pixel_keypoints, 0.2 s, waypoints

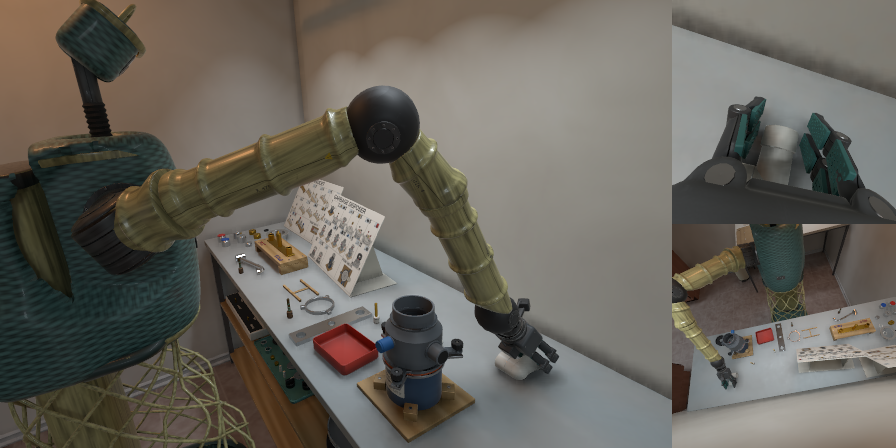R 483 314 933, 63 56 53, 49 24 -84, 57. Base. Camera 667, -7 -95 -32

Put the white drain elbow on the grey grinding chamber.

R678664501683682501712707501 B500500500
